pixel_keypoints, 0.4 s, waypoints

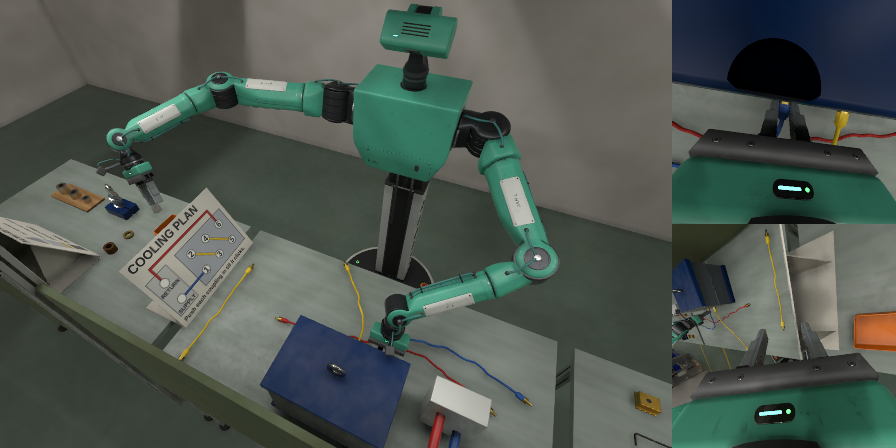R -602 -78 1137, 35 88 33, -77 7 63, 50. L 143 421 1055, -14 86 48, -90 -31 29, 16. Base. Camera 1138, -2 -67 -74

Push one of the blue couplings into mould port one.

R300414500324463500315466500 L553665495541705491548708496 B500500500
